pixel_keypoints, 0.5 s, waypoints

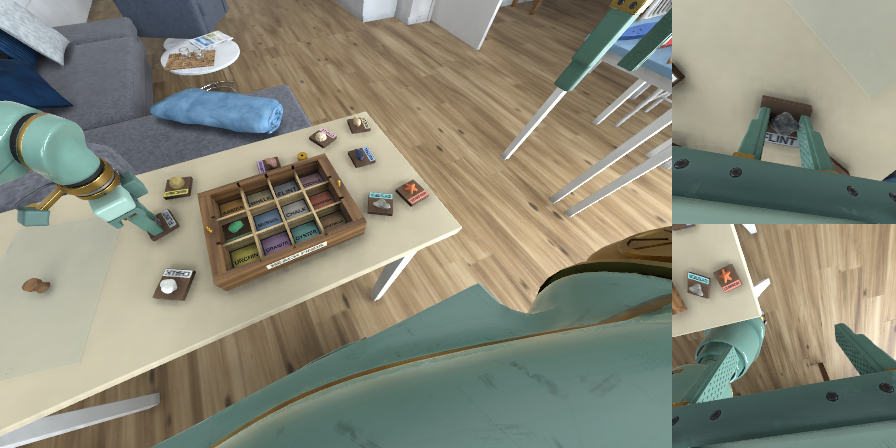R 337 -197 281, 0 50 86, 92 -35 20, 110. L -389 -3 471, 0 51 86, -67 -64 37, 32. Base. Camera 1229, 0 -50 -86

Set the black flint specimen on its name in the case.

R891087501 L244420418302479424306489449 B500500500
